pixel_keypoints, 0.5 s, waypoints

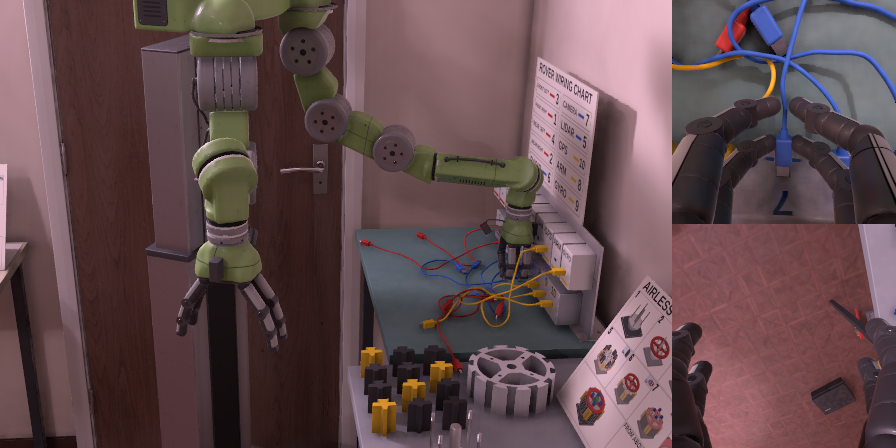R -158 160 1289, -1 93 37, 96 12 -27, 126, tips 18 -74 147, 18 74 147, -18 74 147, -18 -74 147. L 429 123 2077, -3 93 35, -11 -36 93, 5, tips 18 11 146, 18 -10 146, -18 -13 147, -18 13 147. Base. Camera 918, 1 -93 -37

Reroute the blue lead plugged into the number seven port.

R392548500 L680505500673569502676578498t500499500i500500500m500531483r500468483 B500500500
